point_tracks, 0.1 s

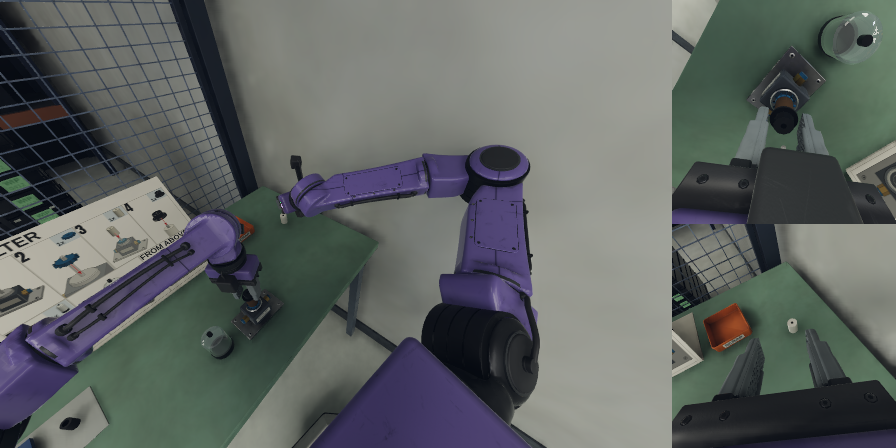R -139 -69 663, -44 -4 90, 84 -38 39, 48. L -215 166 543, 0 72 69, -100 -5 6, 35. Base. Camera 609, 0 -72 -69
0: (300.1, 197.3, 0.555)
1: (277.1, 203.6, 0.649)
2: (298.4, 195.9, 0.676)
10: (230.3, 261.5, 0.460)
11: (235.4, 290.5, 0.545)
12: (257.7, 292.0, 0.542)
base: (0.000, 0.000, 0.000)

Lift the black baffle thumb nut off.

0: (300.1, 197.2, 0.555)
1: (277.1, 203.6, 0.649)
2: (298.5, 195.8, 0.676)
10: (230.4, 261.3, 0.461)
11: (240.9, 289.6, 0.547)
12: (252.3, 292.7, 0.541)
